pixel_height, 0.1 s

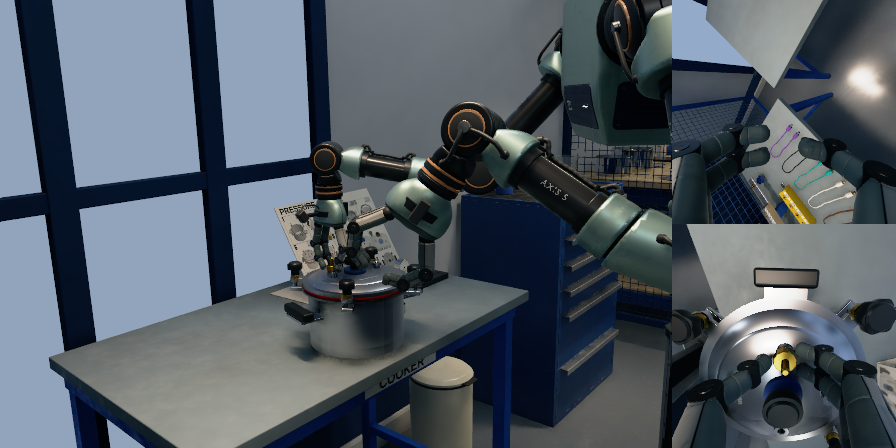R -23 354 1283, 0 100 0, -60 0 80, 24, tips 0 -21 146, 12 20 147, -12 20 146. L 40 237 789, -57 81 12, 80 58 -16, 25, tips 0 22 130, 12 -20 131, -12 -20 130. Base. Camera 556, -1 20 98, 100 4 0

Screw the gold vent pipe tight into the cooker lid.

R331262201500444500505t500498500i500502500m500502500 L371274319t500501500i500500500m500500500 B500500500
